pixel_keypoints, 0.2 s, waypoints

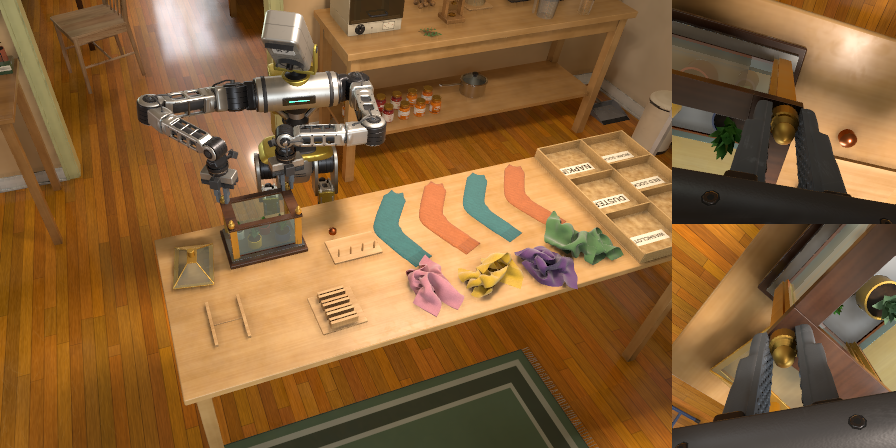R -381 -84 1900, -2 72 70, 97 19 -17, 19. L -170 -133 1959, -3 72 70, 92 -25 29, 19. Base. Camera 1449, 3 -72 -69

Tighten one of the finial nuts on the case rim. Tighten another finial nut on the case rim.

R382420499386460500389463498 L449401500454442497448442503 B500500500
